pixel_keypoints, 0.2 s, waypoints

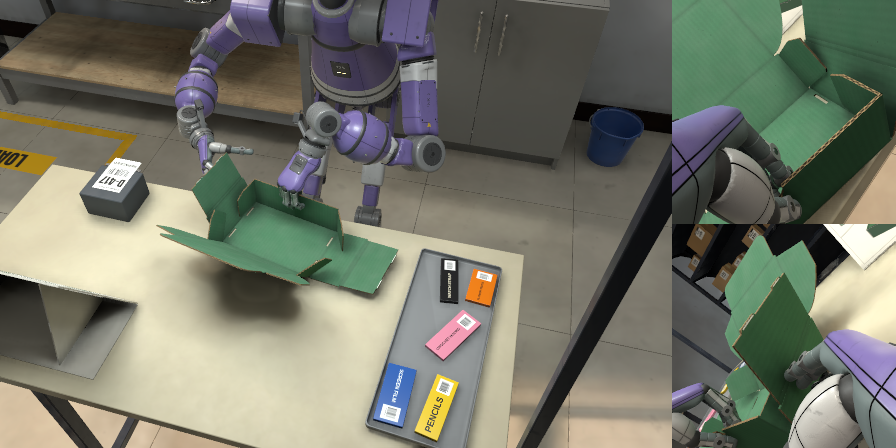R -246 -144 1536, 94 32 -15, -34 74 -58, 96, tips 15 -13 123, 21 104 125, 4 106 126, -13 107 121. L -103 -58 1486, 2 64 77, 63 -60 49, 0, tips 16 -40 124, 22 -53 126, 4 -51 125, -12 -47 121. Base. Camera 1916, -2 -67 -74

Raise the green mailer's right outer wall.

R354386498406384499386431499t500500500i500501499m500500499r500500500 L454411501460460501455467501t498472486i497522489m500503498r500502499 B500500500
